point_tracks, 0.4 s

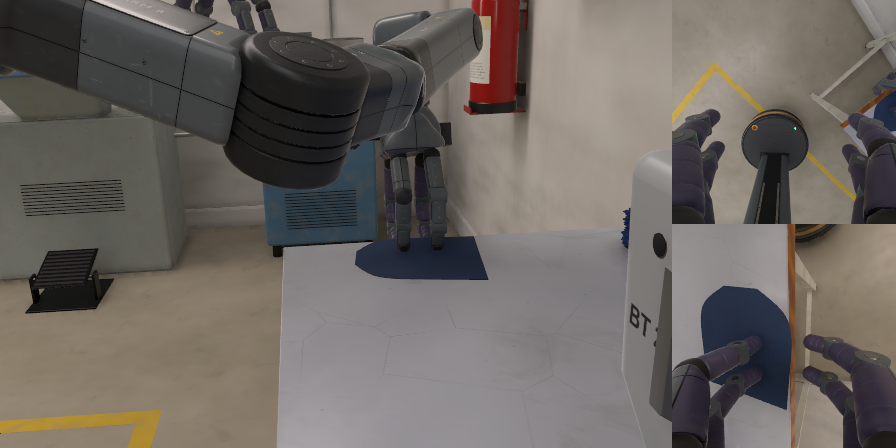R 109 18 946, 6 100 1, -4 -1 100, 49, tips 22 -35 175, 22 33 175, -22 33 175, -22 -39 176. L -174 -276 1075, 4 95 32, 75 18 -64, 151, tips 22 88 176, 22 -88 176, -22 -88 176, -22 88 176. Camera 330, -4 -95 -32
0: (409.5, 148.9, 0.945)
1: (418.4, 236.8, 0.911)
2: (410.6, 235.5, 0.980)
3: (0.022, -0.035, 0.175)
4: (0.022, 0.033, 0.175)
5: (-0.022, 0.033, 0.175)
6: (-0.022, -0.039, 0.176)
10: (216.4, -35.4, 1.036)
11: (261.1, 47.6, 1.020)
12: (190.2, 45.5, 1.130)
13: (0.022, 0.088, 0.176)
14: (0.022, -0.088, 0.176)
15: (-0.022, -0.088, 0.176)
16: (-0.022, 0.088, 0.176)

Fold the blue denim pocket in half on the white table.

0: (405.2, 157.1, 0.981)
1: (414.7, 236.8, 0.935)
2: (410.4, 242.5, 0.978)
3: (0.022, -0.023, 0.174)
4: (0.022, 0.019, 0.173)
5: (-0.022, 0.019, 0.173)
6: (-0.022, -0.020, 0.173)
10: (216.7, -35.3, 1.037)
11: (261.4, 47.8, 1.020)
12: (190.5, 45.6, 1.130)
